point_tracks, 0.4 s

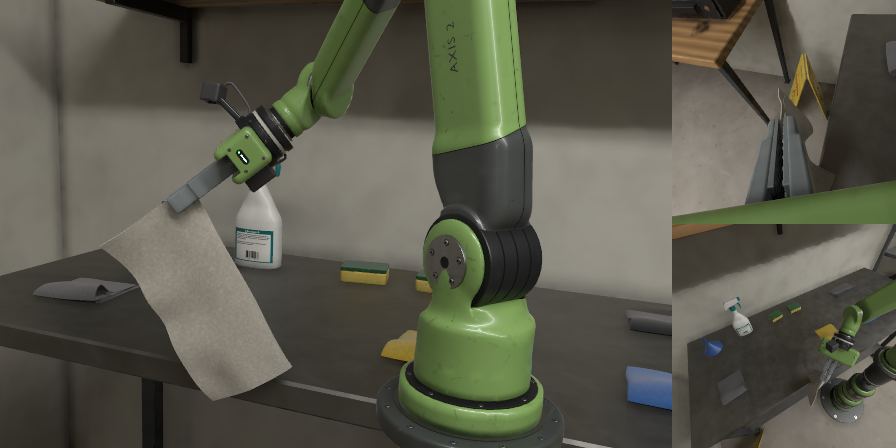R -201 -18 760, -80 60 3, -12 -21 97, 3. Camera 344, 4 -98 -18
0: (247.3, 147.6, 0.757)
1: (166.9, 209.5, 0.749)
2: (169.4, 206.0, 0.771)

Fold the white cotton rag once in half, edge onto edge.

0: (233.1, 156.4, 0.730)
1: (147.0, 212.0, 0.737)
2: (154.9, 208.5, 0.763)
